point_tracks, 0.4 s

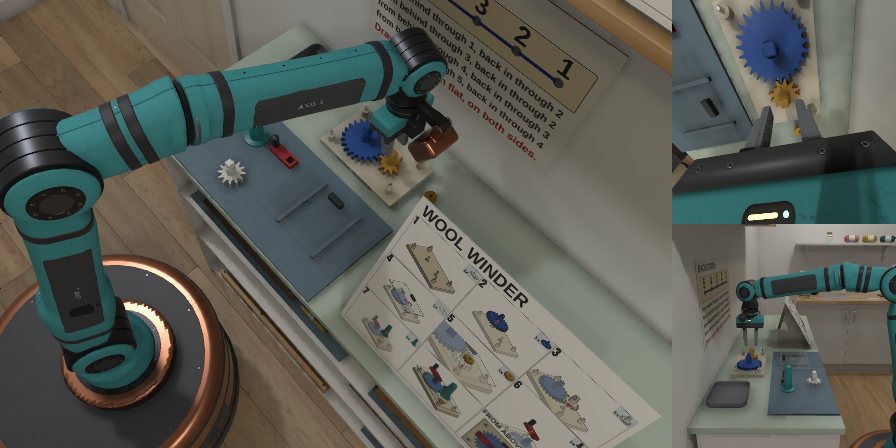R 113 -153 1095, -4 44 90, 75 -58 32, 32. Base. Camera 1001, 4 -44 -90
0: (403.0, 103.6, 0.987)
1: (383.9, 150.5, 1.086)
2: (403.4, 135.9, 1.103)
base: (0.000, 0.000, 0.000)

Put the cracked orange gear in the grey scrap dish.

0: (402.5, 109.9, 1.002)
1: (383.8, 155.5, 1.101)
2: (403.0, 141.0, 1.118)
